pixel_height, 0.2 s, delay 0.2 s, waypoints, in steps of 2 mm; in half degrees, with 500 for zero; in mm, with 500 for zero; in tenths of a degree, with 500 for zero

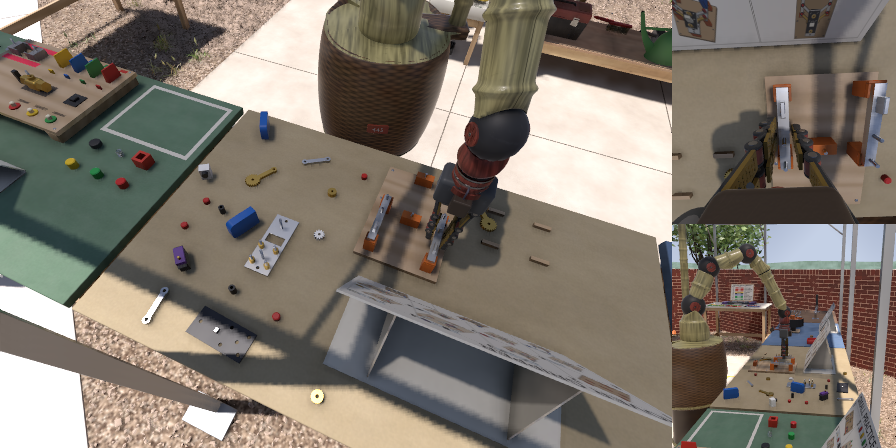R 241 594 371, 0 100 0, -92 0 38, 22. Base. Camera 1501, 3 83 55, 100 -4 0

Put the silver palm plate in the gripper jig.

R442226468500500500500 B501500500
